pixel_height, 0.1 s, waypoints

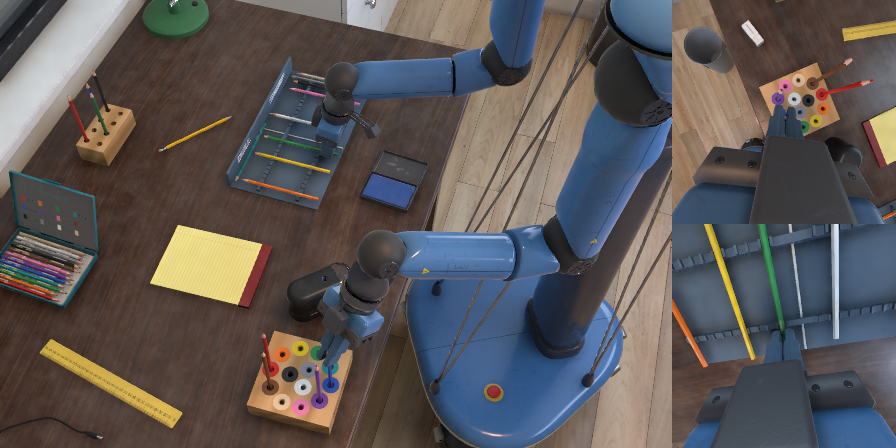R -47 1332 1141, -16 99 5, 33 1 95, 6. L -39 1195 576, -38 86 -33, -65 0 76, 6. Base. Camera 1357, -2 82 58, 100 2 0

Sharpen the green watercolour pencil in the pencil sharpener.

R327149025500500500494 L328354161500500500494 B501500501
